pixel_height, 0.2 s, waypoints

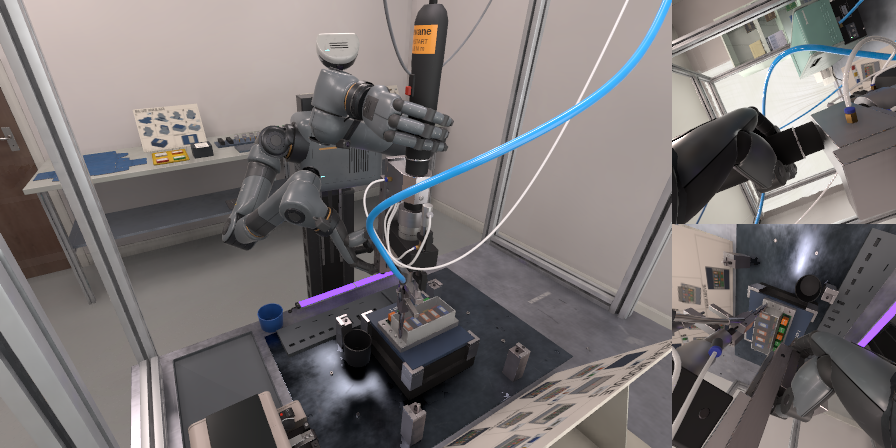R 103 412 654, 99 6 12, -6 100 -2, 61, tips 17 15 124, 28 93 124, 6 92 125, -14 43 56. L 157 139 536, 94 28 -18, 16 9 98, 5, tips 18 -30 122, 24 -54 125, 6 -47 121, -13 -48 120. Base. Camera 692, -1 47 88, 100 3 0

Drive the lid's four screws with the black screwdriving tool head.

R386246282498500500485t502525495i499480500m500479497r500500501 L436136556498501501495t502474491i498518492m500500500r500504499
